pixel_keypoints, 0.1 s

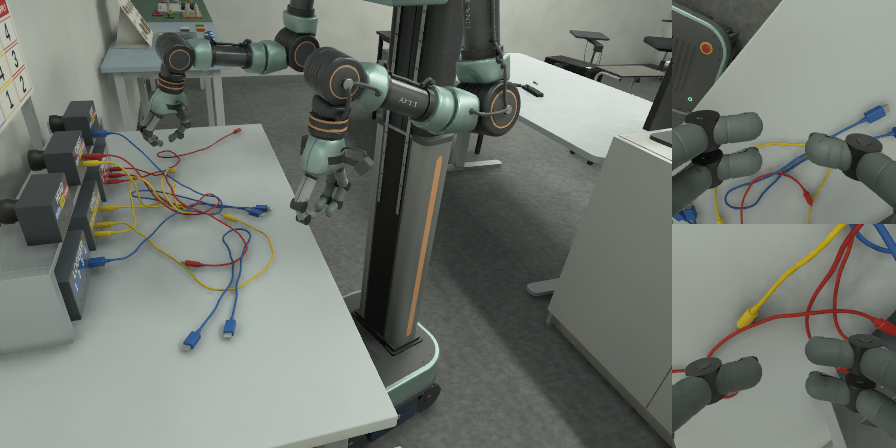R -435 -207 1182, -31 76 57, -62 30 -73, 24, tips 0 -21 130, 12 20 130, -12 20 130. L -32 -11 785, -12 86 50, -54 36 -76, 24, tips 0 21 129, 12 -20 131, -12 -20 130. Base. Camera 580, 5 -85 -53

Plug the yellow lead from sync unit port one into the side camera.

R335324510338384510324386520t500500500i500500500m500500500 L488389500472497498488481503t500501500i500500500m500500500 B500500500
